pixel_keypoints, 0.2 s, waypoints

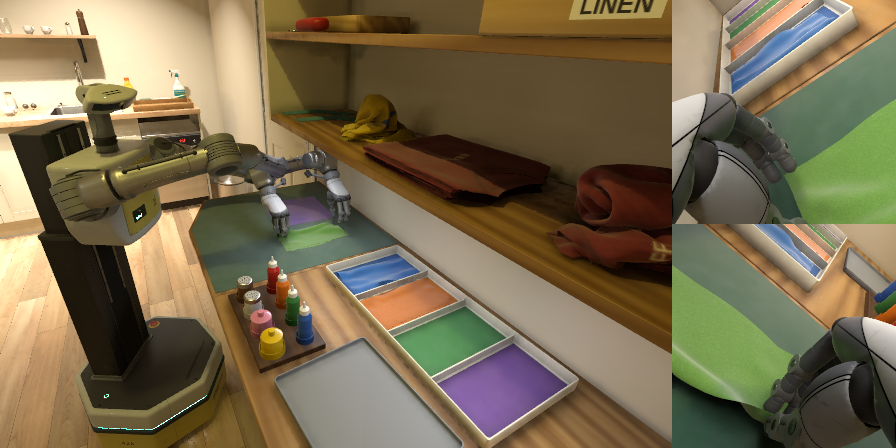R -203 32 1389, 1 91 42, 56 34 -75, 0, tips 18 45 134, 25 60 136, 7 58 135, -11 47 60. L 5 -27 1446, 0 90 43, -55 -36 75, 39, tips 14 -24 134, 26 -79 135, 7 -79 135, -11 -43 71. Base. Camera 699, 2 -89 -46

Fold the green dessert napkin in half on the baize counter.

R443467500t501515495i499492497m499493497r500499500 L503456491498494496507504490t500500500i500501500m500501500r500500501 B500501500
